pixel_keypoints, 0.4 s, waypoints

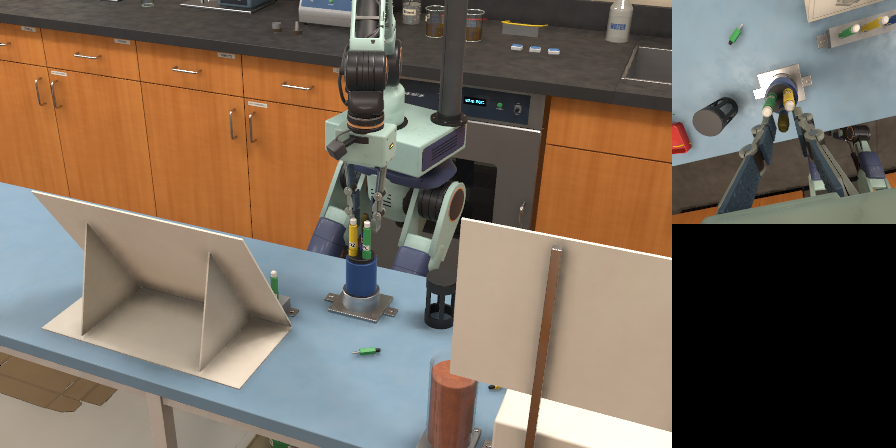R 53 -9 1511, 1 88 48, -92 -18 36, 27. Camera 1691, -1 -88 -48

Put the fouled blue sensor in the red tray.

R528403500533494503523491497
